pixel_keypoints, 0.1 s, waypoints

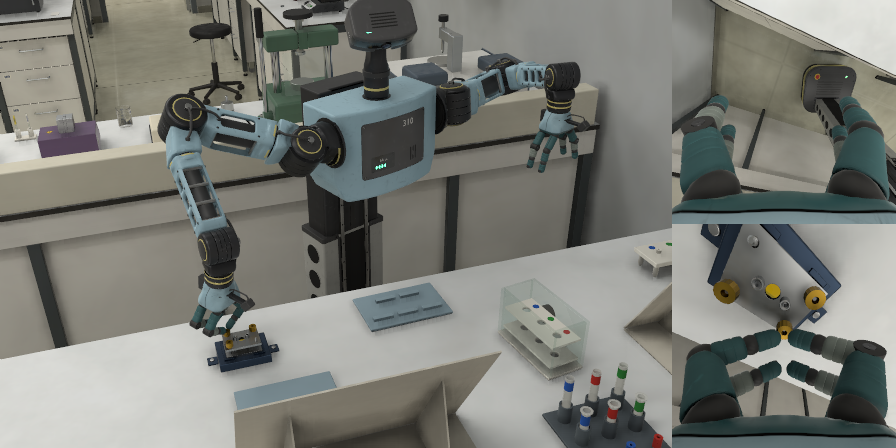R -250 228 1554, -8 83 55, -57 41 -71, 5, tips 19 -10 109, 19 11 109, -19 10 109, -19 -10 109. L 565 -170 1883, 4 88 48, -81 31 -50, 112, tips 19 66 131, 19 -66 131, -19 -66 131, -19 66 131. Base. Camera 988, -4 -88 -48

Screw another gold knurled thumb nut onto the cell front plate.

R383592500386652501379664496t500498500i500501499m500496500r500504500 L719336500 B500500500
